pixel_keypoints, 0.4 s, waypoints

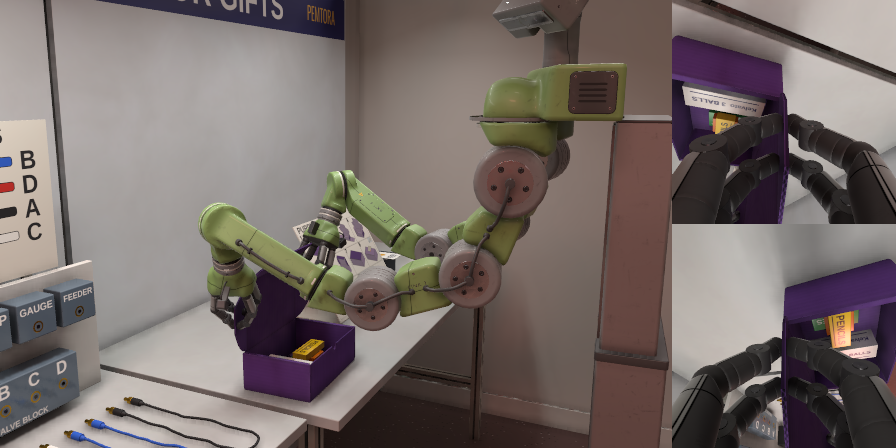R -74 134 1646, -35 92 -17, 75 17 -64, 0, tips 18 -6 147, 18 8 147, -18 8 146, -18 -5 146. L -203 193 1361, 2 76 65, -99 -6 10, 0, tips 18 6 147, 18 -7 147, -18 -9 146, -18 5 146. Base. Camera 635, 0 -98 -20

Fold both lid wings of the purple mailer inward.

R500522460475582483476586479t500511495i500484493m500485493r500515493 L433572516413636501425632513t500489495i500516492m500514493r500486493 B500500500
